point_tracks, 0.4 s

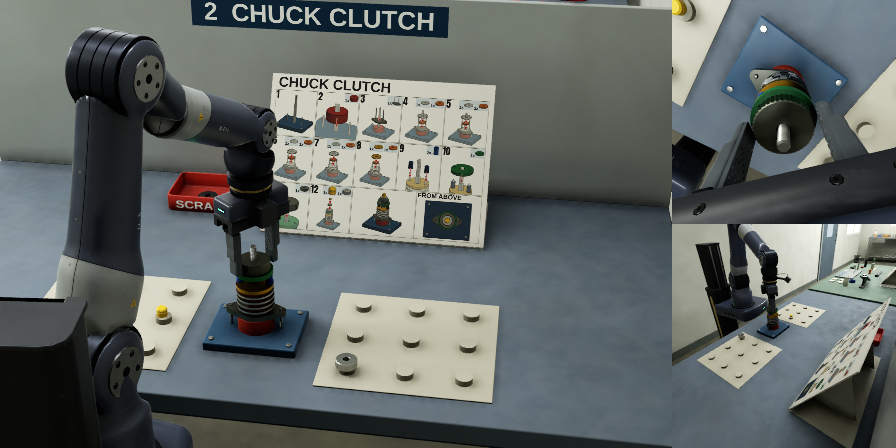R -128 56 1754, 0 88 47, 75 -31 58, 59. Base. Camera 1012, 0 -88 -47
0: (250.0, 190.3, 1.697)
1: (232.6, 267.4, 1.731)
2: (272.8, 250.7, 1.776)
base: (0.000, 0.000, 0.000)

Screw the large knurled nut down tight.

0: (249.9, 190.3, 1.696)
1: (250.9, 271.8, 1.718)
2: (254.9, 246.6, 1.788)
